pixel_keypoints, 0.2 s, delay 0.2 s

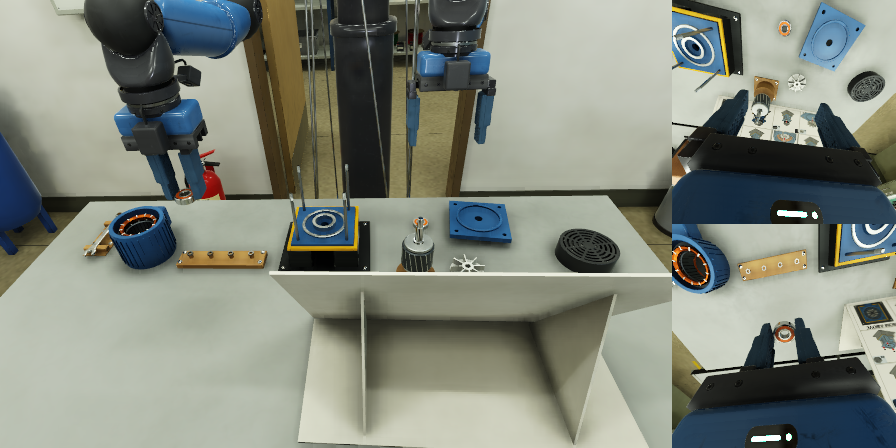R -220 -53 573, 6 78 62, 100 -1 -8, 31. L 174 -140 623, 5 87 50, 100 -2 -8, 94. Camera 525, -6 -78 -63

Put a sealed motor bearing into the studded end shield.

R373307542378424538408423538 L613276527641387541570390540
